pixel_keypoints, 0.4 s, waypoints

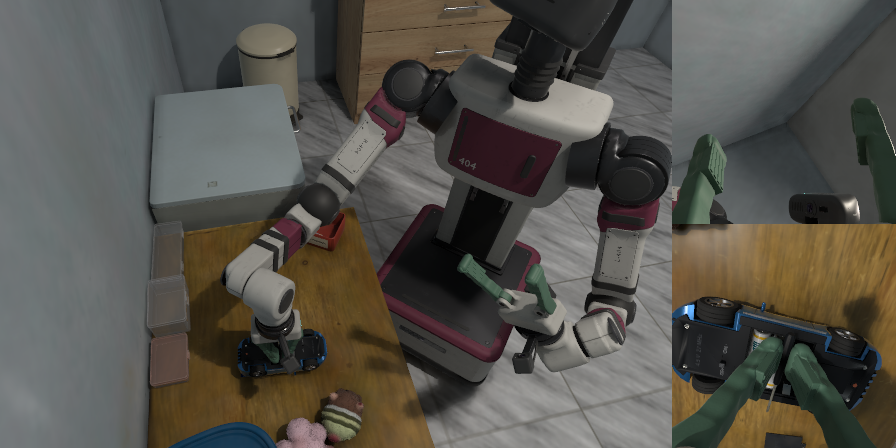R -109 254 892, -2 67 74, -99 9 -10, 5. L 229 66 641, -63 -64 -44, 53 6 -85, 100. Camera 909, 3 -65 -76

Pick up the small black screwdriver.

R439645503452691503435693502
